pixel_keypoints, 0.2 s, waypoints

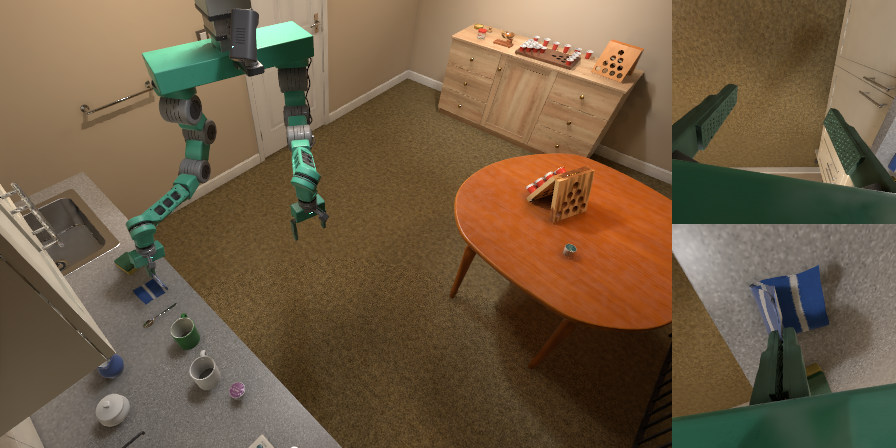R -716 200 1489, -14 77 62, -67 38 -64, 3. L -97 23 1405, 0 68 73, -86 38 -35, 104. Base. Camera 1301, 0 -68 -73

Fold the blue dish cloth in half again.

R311542501318574498315576503 L471473500458518500487498500 B500500500
